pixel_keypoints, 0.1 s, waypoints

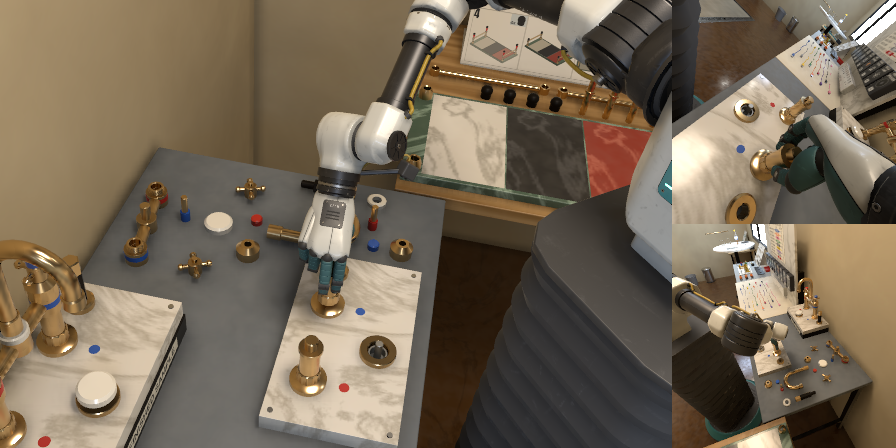R -7 84 1136, -12 72 68, -13 67 -73, 22, tips 15 28 124, 23 64 125, 6 65 125, -10 43 56, -22 42 51. Base. Camera 938, 8 -72 -69

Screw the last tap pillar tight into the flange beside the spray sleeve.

R502497502496570498491588507t502518494i499491497m499491497r500499500l501499501 B500499500
